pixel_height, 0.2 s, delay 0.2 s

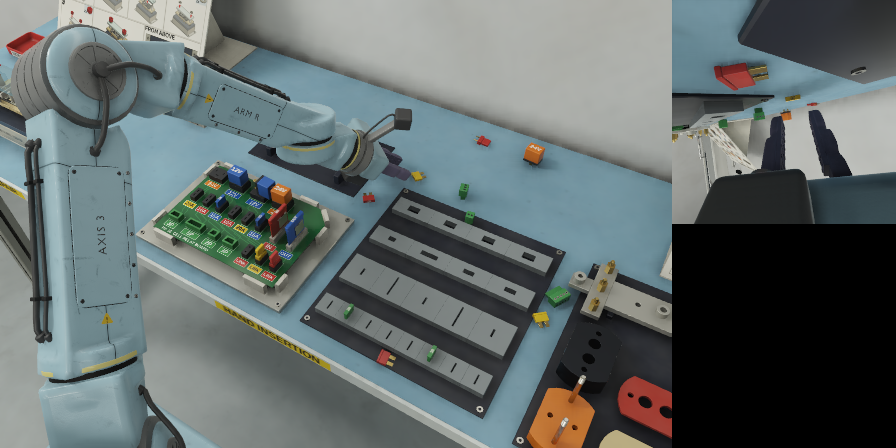R 73 670 714, 74 64 23, -30 0 95, 25. Camera 703, -3 74 67, 100 5 0

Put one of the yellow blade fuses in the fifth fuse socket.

R411176017500500500500
